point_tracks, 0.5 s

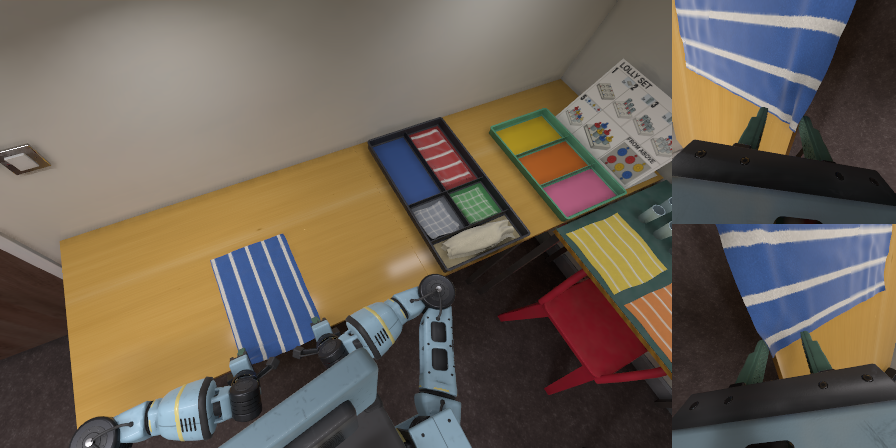R -55 321 1065, -26 -7 96, -31 -94 -16, 46. L -265 398 1014, -26 -7 96, 32 94 15, 45. Base. Camera 1943, 4 -46 -89
0: (326.6, 343.1, 0.950)
1: (320.7, 336.9, 1.070)
2: (313.7, 317.7, 1.060)
10: (244.6, 379.9, 0.898)
11: (248.3, 368.8, 1.019)
12: (240.3, 349.4, 1.009)
base: (0.000, 0.000, 0.000)

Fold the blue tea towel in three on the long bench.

0: (326.8, 343.0, 0.950)
1: (320.6, 336.2, 1.070)
2: (314.1, 318.1, 1.060)
10: (244.8, 379.6, 0.898)
11: (248.2, 368.2, 1.019)
12: (240.6, 349.7, 1.009)
